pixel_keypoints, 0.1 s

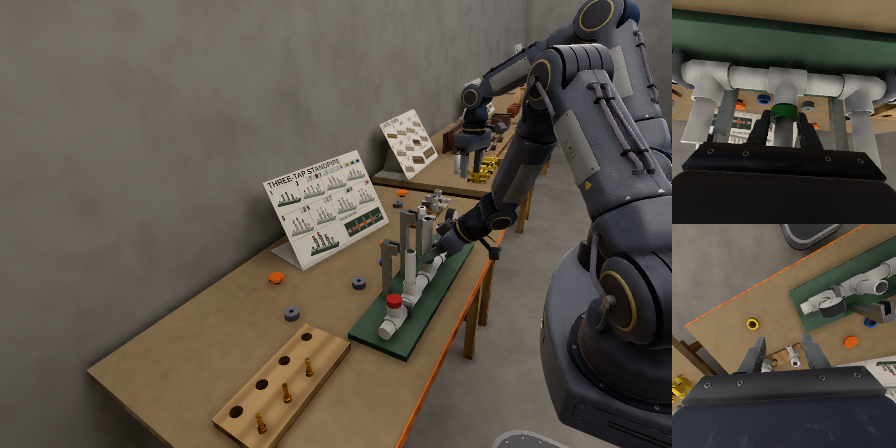R 416 -162 1098, 9 89 45, -81 32 -48, 52. L 244 81 948, -53 50 69, -55 42 -72, 37. Base. Camera 628, -9 -89 -45

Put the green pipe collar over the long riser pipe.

R636362500 L624513502587552506593539498 B500500500
